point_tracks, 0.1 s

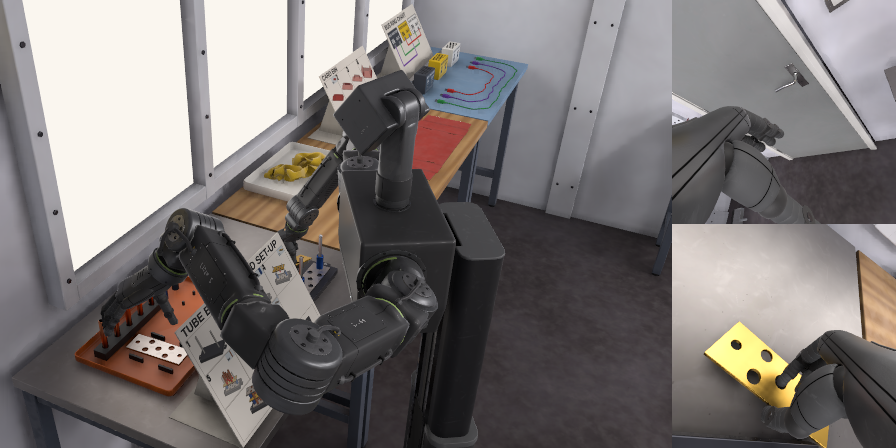R -135 114 2054, 15 93 32, -64 -16 75, 13, tips 13 21 104, 13 58 105, 6 36 62, -9 34 56, -18 33 50. L -319 160 1174, -4 85 53, 99 -3 12, 81, tips 13 10 103, 18 -89 104, 3 -90 105, -11 -90 102, -24 -88 86. Base. Camera 2071, 4 -85 -53
0: (280.8, 223.8, 2.015)
1: (291.6, 263.8, 2.042)
2: (284.9, 261.6, 2.067)
3: (0.013, 0.021, 0.104)
4: (0.013, 0.058, 0.105)
5: (0.006, 0.036, 0.062)
6: (-0.009, 0.034, 0.056)
7: (-0.018, 0.033, 0.050)
10: (133.0, 260.6, 1.111)
11: (172.3, 318.7, 1.181)
12: (109.7, 321.7, 1.168)
13: (0.013, 0.010, 0.103)
14: (0.018, -0.089, 0.104)
15: (0.003, -0.090, 0.105)
16: (-0.011, -0.090, 0.102)
17: (-0.024, -0.088, 0.086)
base: (0.000, 0.000, 0.000)

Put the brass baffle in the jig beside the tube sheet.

0: (281.2, 225.2, 2.018)
1: (292.1, 265.2, 2.044)
2: (285.2, 262.9, 2.070)
5: (0.006, 0.037, 0.062)
10: (133.0, 260.7, 1.110)
11: (172.4, 318.7, 1.181)
12: (109.7, 321.8, 1.168)
